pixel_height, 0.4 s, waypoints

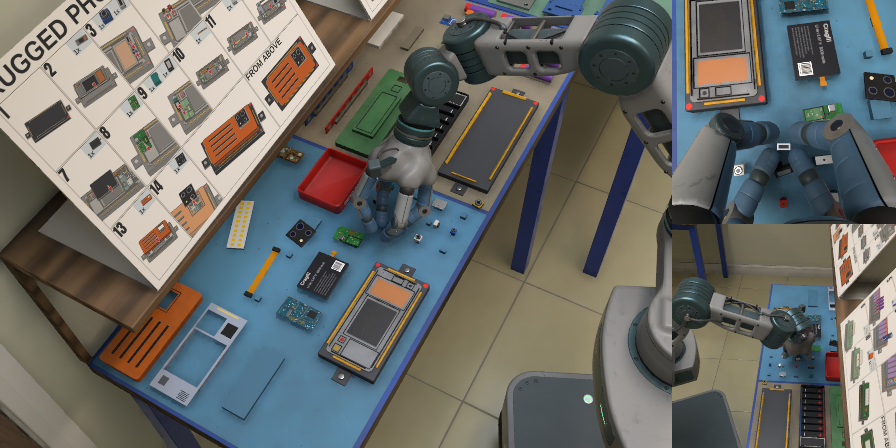R 0 1026 733, -30 87 -39, -19 35 92, 21, tips 0 -20 157, 20 0 157, 0 20 158, -20 0 157. Base. Camera 1061, -6 81 58, 100 8 0

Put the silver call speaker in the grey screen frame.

R383230026500500500501t500500500i500500500m500500500r500500500 B500500500
